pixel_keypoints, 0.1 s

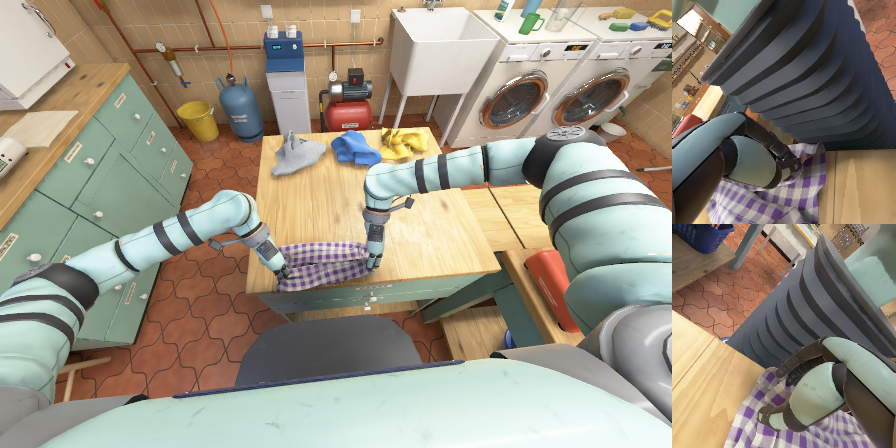R 98 87 599, 0 53 85, -16 84 -53, 35, tips 12 15 105, 18 63 105, 3 63 106. L -146 127 580, 3 56 83, -75 -53 39, 0, tips 15 -41 102, 16 -49 106, 4 -37 101. Base. Head -6 54. Camera 1424, 1 -53 -85

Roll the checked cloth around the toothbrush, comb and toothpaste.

R544513498537530501535562494t500500500i500501500m500501500 L429540496439568496444575497t501484492i501521491m500500499
